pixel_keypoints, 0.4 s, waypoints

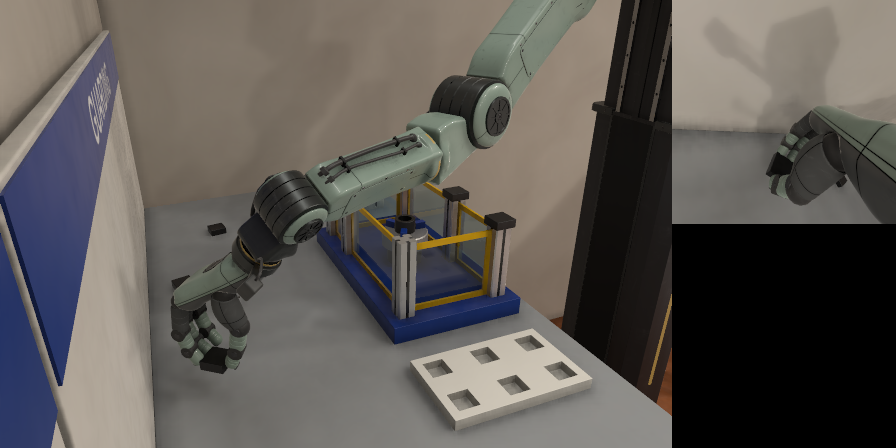R -170 183 746, 3 91 41, -95 -11 30, 31, tips 19 31 148, 27 80 150, 5 81 149, -16 75 145. Base. Camera 532, -4 -91 -41

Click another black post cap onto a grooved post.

R364530472387650476365644471t502524494i500484495m500492497r500500500 B500500500
